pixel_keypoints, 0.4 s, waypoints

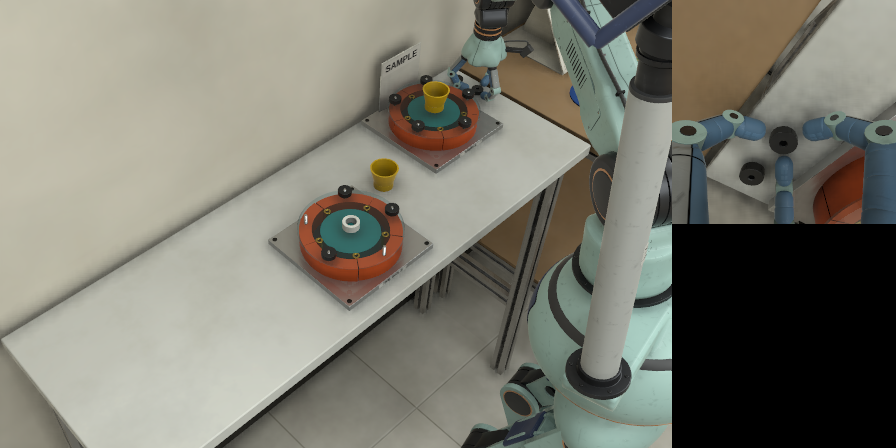R 318 -298 1799, -1 69 72, -60 57 -56, 39, tips 0 -27 133, 23 14 132, -24 14 132. Base. Camera 1932, 1 -69 -72

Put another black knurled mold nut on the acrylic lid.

R647235502645295501634311503t500500500i500500500m500500500 B500500500
